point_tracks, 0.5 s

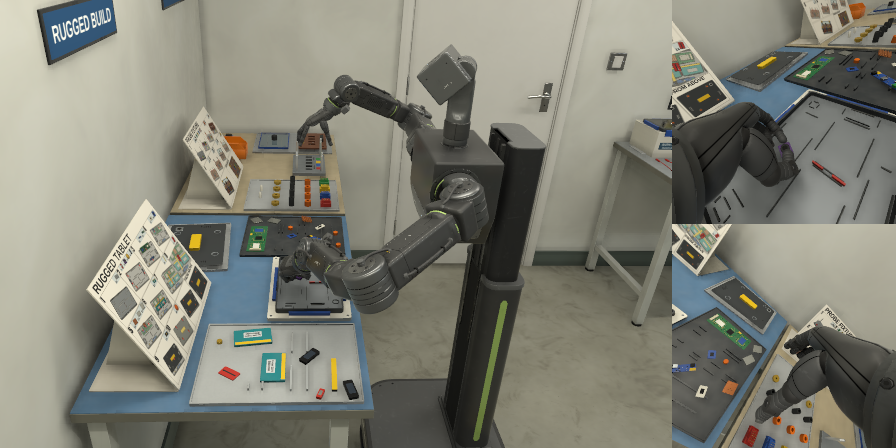R -67 -265 1789, -3 89 46, -100 0 -6, 81, tips 13 -10 103, 18 89 104, 3 89 105, -11 90 102, -24 88 86. L -103 147 1522, 19 60 77, 91 20 -38, 5, tips 14 -25 91, 15 -49 92, 5 -37 56, -8 -34 50, -18 -34 45. Base. Camera 875, 3 -89 -46
0: (315.0, 105.7, 1.734)
1: (329.8, 142.1, 1.792)
2: (299.1, 141.8, 1.786)
3: (0.013, -0.010, 0.103)
4: (0.018, 0.089, 0.104)
5: (0.003, 0.089, 0.105)
6: (-0.011, 0.090, 0.102)
7: (-0.024, 0.088, 0.086)
10: (287.0, 251.3, 1.430)
11: (302.1, 276.7, 1.518)
12: (294.1, 274.6, 1.527)
13: (0.014, -0.025, 0.091)
14: (0.015, -0.049, 0.092)
15: (0.005, -0.037, 0.056)
16: (-0.008, -0.034, 0.050)
17: (-0.018, -0.034, 0.045)
base: (0.000, 0.000, 0.000)

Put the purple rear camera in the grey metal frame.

0: (314.9, 105.8, 1.735)
1: (329.8, 142.1, 1.792)
2: (299.0, 141.8, 1.786)
10: (286.3, 233.4, 1.527)
11: (291.0, 255.8, 1.626)
12: (284.2, 255.7, 1.625)
13: (0.015, -0.030, 0.089)
14: (0.016, -0.045, 0.090)
17: (-0.017, -0.033, 0.046)
